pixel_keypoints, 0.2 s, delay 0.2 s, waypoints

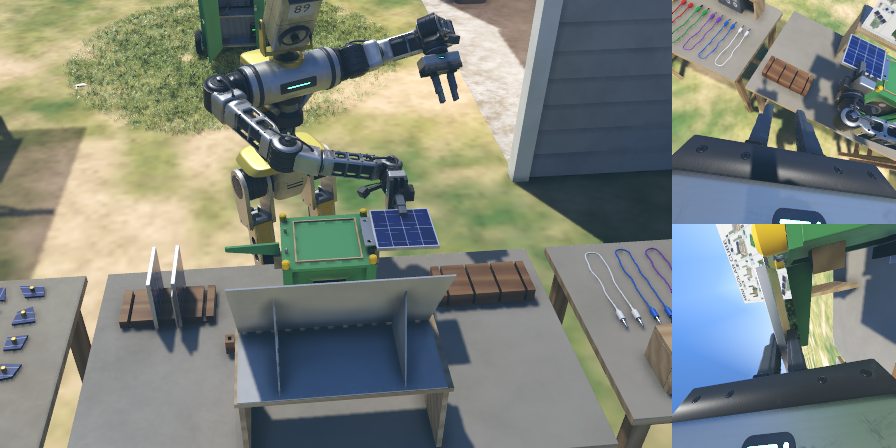R 166 -22 1799, 9 61 -79, -2 79 61, 10. L 310 -349 1978, 25 96 -10, -94 21 -27, 30. Base. Camera 1334, 0 -80 -61

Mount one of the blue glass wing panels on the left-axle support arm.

R557447501565482502564491499 L600249500603312500619308500 B500500500
